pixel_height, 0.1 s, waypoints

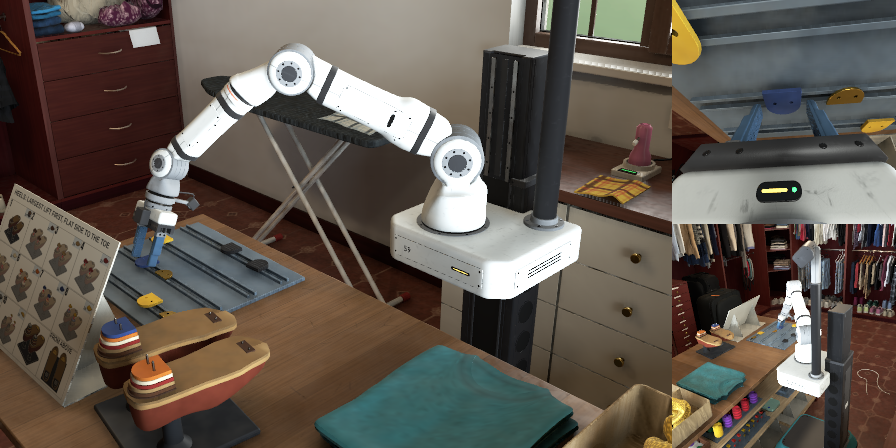R -463 771 1571, -30 91 -28, 68 0 -73, 61. Base. Camera 806, -1 41 91, 100 2 0

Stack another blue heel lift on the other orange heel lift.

R144256034500501500500 B500500500
